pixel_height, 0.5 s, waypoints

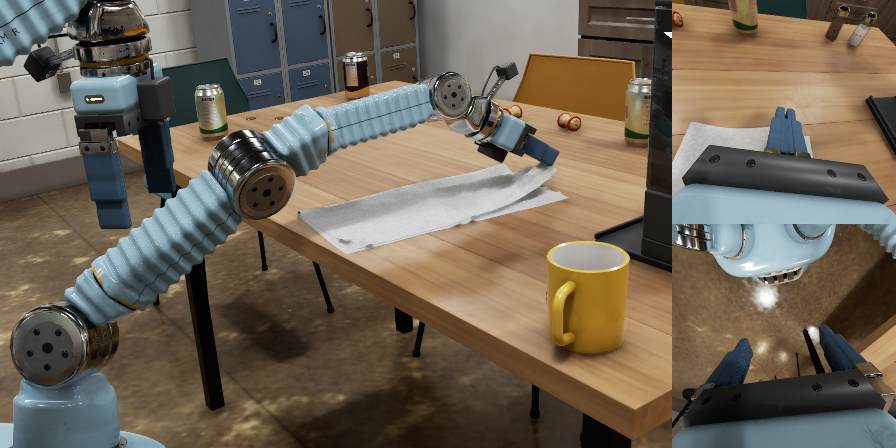R -213 232 743, 0 100 0, 21 0 98, 94. L 314 379 1263, 79 55 27, 32 0 -95, 2. Camera 439, -3 35 94, 100 8 0

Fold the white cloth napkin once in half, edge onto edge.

R138196207500500500500 L539126103503500491503
